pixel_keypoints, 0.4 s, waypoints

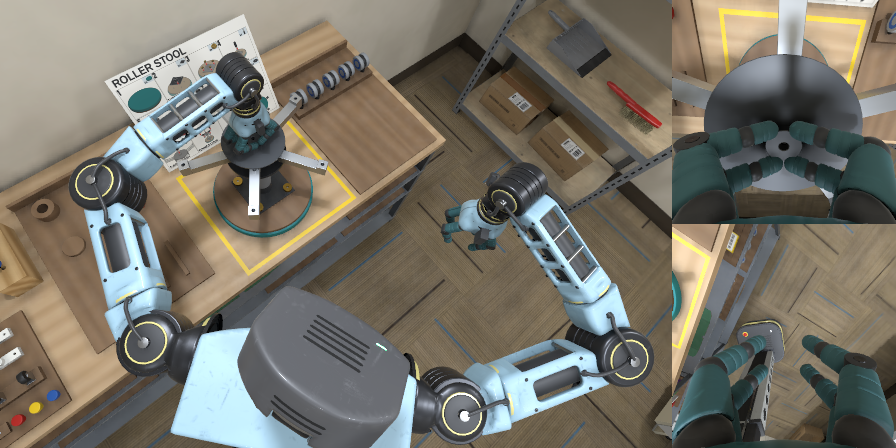R 271 23 804, -8 35 93, 95 31 -4, 36, tips 19 -26 131, 19 26 131, -19 26 131, -19 -26 131. L -198 -196 906, -9 34 94, 74 -61 29, 9, tips 19 12 107, 19 -13 108, -19 -9 108, -19 8 108. Base. Camera 1861, 9 -35 -93

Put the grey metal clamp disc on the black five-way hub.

R650483501611508501639522500i500500500m500500500r500499500 L412333507421376505415383507t500494496i500509493m500509492r500491492 B500500500
